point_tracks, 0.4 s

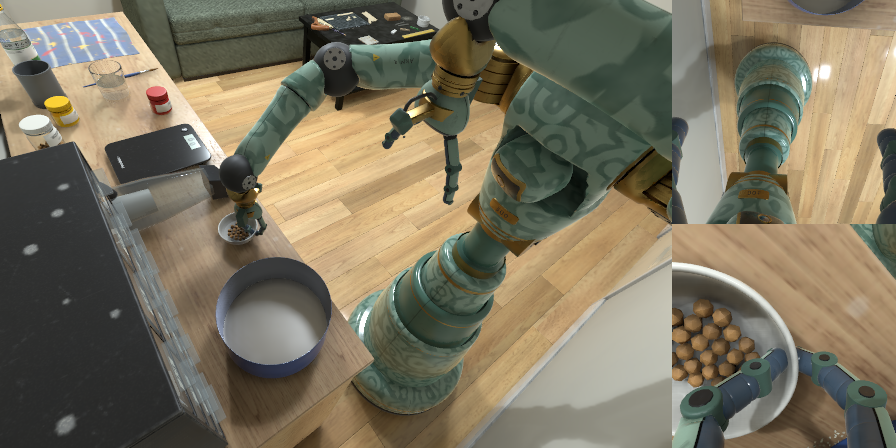R -179 18 734, -3 62 78, 99 15 -8, 0, tips 0 -3 95, 0 5 96. L 90 -62 372, -12 61 78, -58 -69 44, 83, tips 0 50 96, 0 -49 97. Camera 1436, 12 -61 -78
0: (243.0, 193.1, 0.640)
1: (248.5, 230.4, 0.735)
2: (257.4, 231.8, 0.733)
3: (0.000, -0.003, 0.095)
4: (0.000, 0.005, 0.096)
10: (460.5, 59.3, 0.278)
11: (386.0, 139.9, 0.395)
12: (449.9, 196.9, 0.349)
13: (0.000, 0.050, 0.096)
14: (0.000, -0.049, 0.097)

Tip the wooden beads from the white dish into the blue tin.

0: (243.1, 179.4, 0.594)
1: (249.0, 221.2, 0.688)
2: (258.5, 222.7, 0.687)
3: (0.000, 0.020, 0.078)
4: (0.000, -0.027, 0.066)
10: (461.0, 59.2, 0.278)
11: (386.2, 139.7, 0.395)
12: (450.1, 196.8, 0.349)
